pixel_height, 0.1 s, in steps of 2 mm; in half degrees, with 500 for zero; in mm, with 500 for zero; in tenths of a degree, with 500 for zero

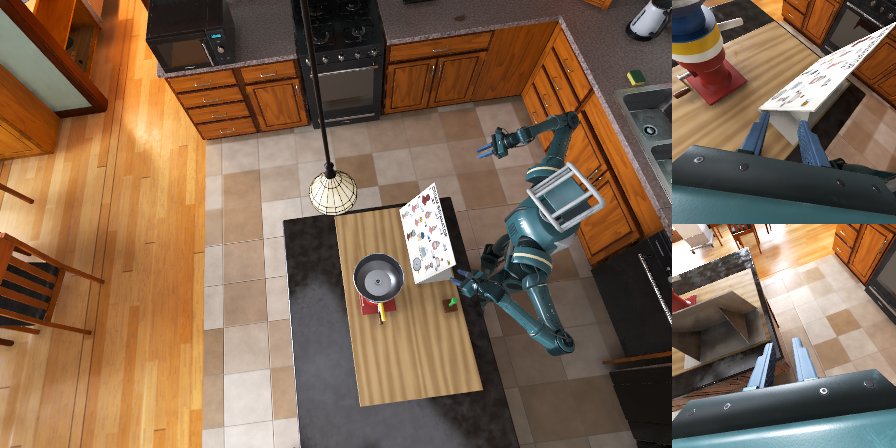R 585 1629 1066, -74 67 2, 3 1 100, 24. L 413 1680 477, -48 70 53, 74 0 67, 40. Base. Camera 2900, -6 91 40, 100 7 0

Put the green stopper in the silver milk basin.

R479152635 L458287590498506498500 B500500500
